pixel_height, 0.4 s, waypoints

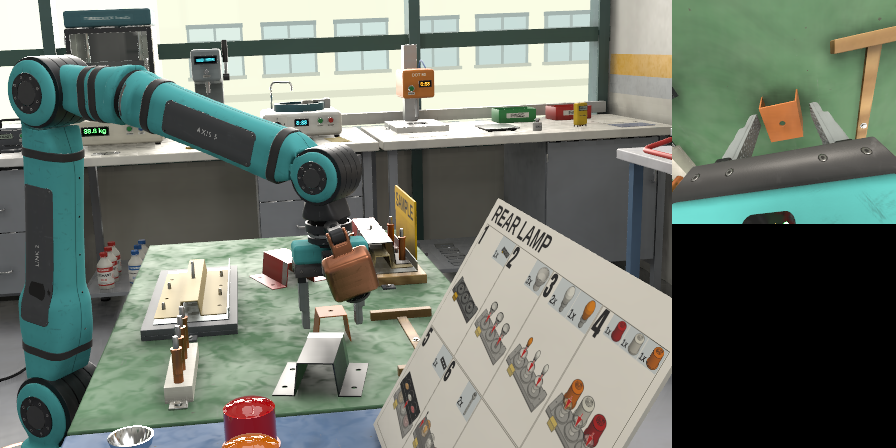R -22 409 1212, 0 100 1, 99 0 15, 70. Camera 442, -1 21 98, 100 4 0

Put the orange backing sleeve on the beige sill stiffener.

R331319027500500500500
